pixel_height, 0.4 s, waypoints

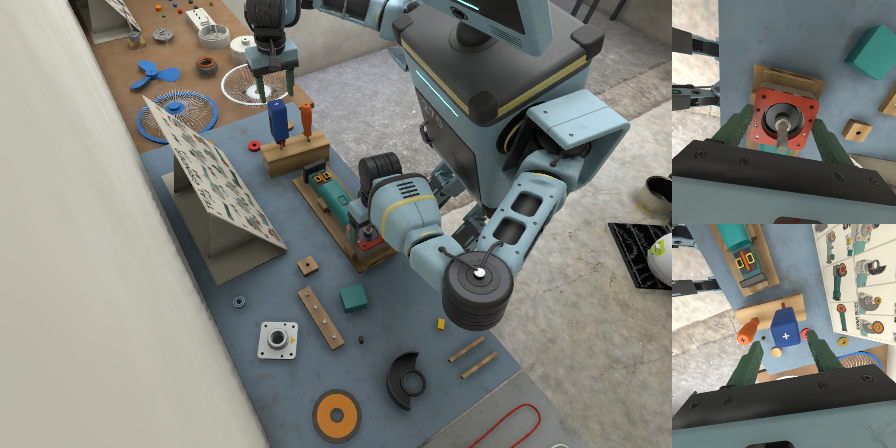R -132 605 845, 1 100 0, -91 0 -42, 62. L 104 781 553, 0 100 0, -85 0 -52, 82. Base. Camera 861, 2 81 59, 100 -3 0

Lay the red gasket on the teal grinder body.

R276093256 L368231076500500500497
